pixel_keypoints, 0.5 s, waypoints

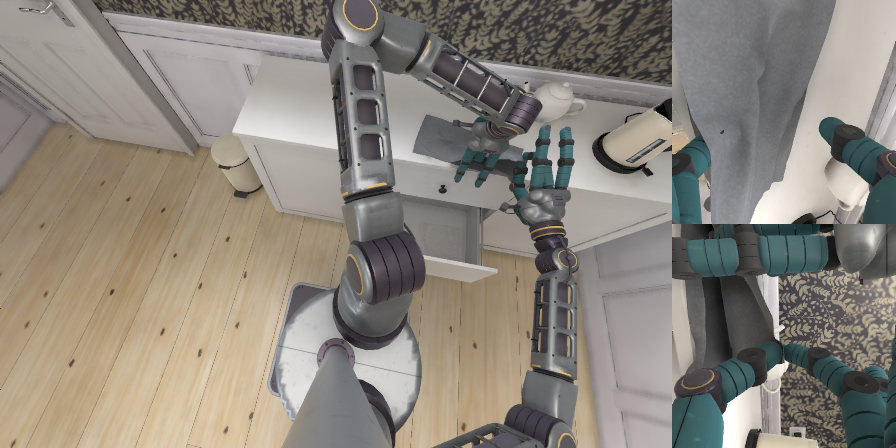R 632 -212 900, 1 -93 37, 0 -37 -93, 0, tips 0 -17 230, 37 142 224, 0 10 231, -37 124 232. L 526 -319 994, 24 -15 96, 17 -97 -20, 89, tips 0 60 232, 37 -159 211, 0 -57 235, -37 -164 206. Camera 1736, 0 -37 -93

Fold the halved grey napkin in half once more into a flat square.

R695454505684409505688404505t500507497i500500500m500491496r500500500 L646358503639340503630391505t500500500i500494494m500500500r500501501
